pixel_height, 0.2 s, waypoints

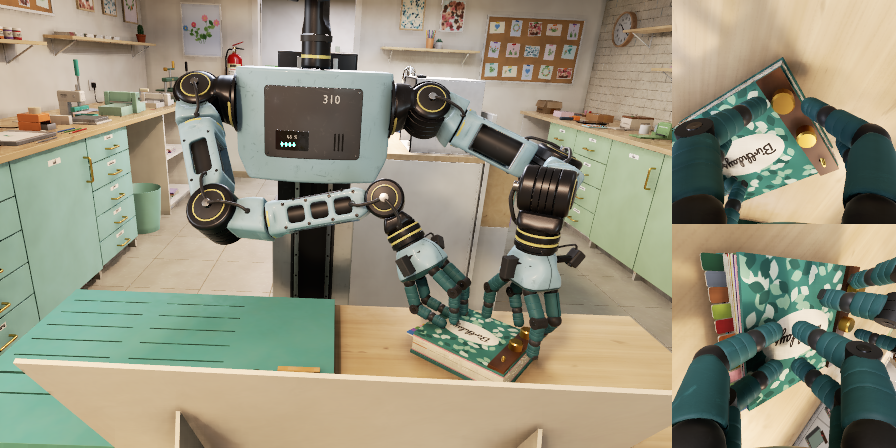R 206 388 667, 51 77 -39, 61 -64 -47, 7, tips 19 -9 129, 19 14 131, -19 14 131, -19 -9 129. L 301 378 621, -1 100 -1, 29 0 -96, 26, tips 18 21 131, 19 -21 131, -19 -56 131, -19 56 131. Base. Camera 441, 1 33 94, 100 -4 0

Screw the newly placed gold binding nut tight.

R449316050500500500506t500494502i500499500m500500500r500495502 L523330062500435500500t500499500i500500500m500500500r500500500 B500500500
